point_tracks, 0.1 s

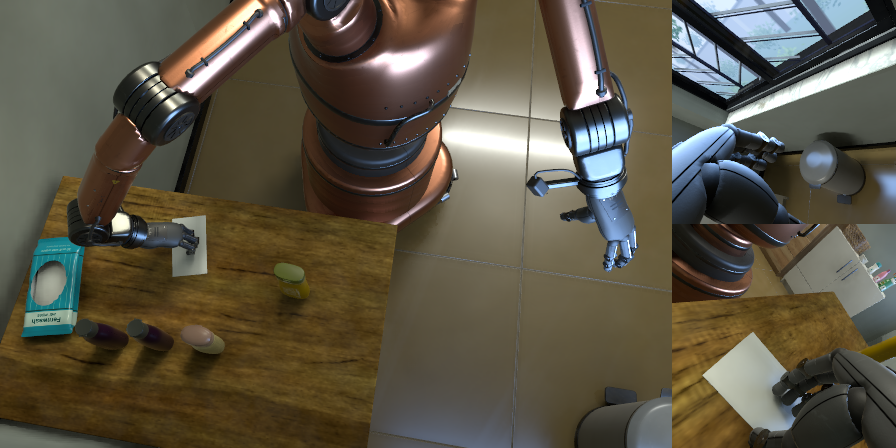R -330 39 1190, 3 35 94, 99 -10 0, 33, tips 13 18 104, 17 62 105, 3 63 105, -10 60 102. L 391 25 880, 2 36 93, -58 -76 30, 81, tips 13 10 103, 18 -89 104, 3 -89 105, -11 -90 102. Camera 1131, -2 -36 -93
0: (159.1, 221.7, 1.078)
1: (165.0, 243.1, 1.190)
2: (190.0, 240.6, 1.190)
3: (0.013, 0.018, 0.104)
4: (0.017, 0.062, 0.105)
5: (0.003, 0.063, 0.105)
6: (-0.010, 0.060, 0.102)
10: (622.2, 209.8, 0.768)
11: (564.4, 214.9, 0.895)
12: (610.9, 264.5, 0.865)
13: (0.013, 0.010, 0.103)
14: (0.018, -0.089, 0.104)
15: (0.003, -0.089, 0.105)
16: (-0.011, -0.090, 0.102)

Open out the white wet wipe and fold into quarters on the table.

0: (159.1, 221.8, 1.078)
1: (166.8, 243.0, 1.191)
2: (188.0, 240.9, 1.191)
3: (0.013, 0.021, 0.105)
4: (0.017, 0.058, 0.105)
5: (0.003, 0.059, 0.105)
6: (-0.010, 0.057, 0.102)
10: (622.1, 209.9, 0.768)
11: (564.3, 214.9, 0.895)
12: (610.8, 264.6, 0.865)
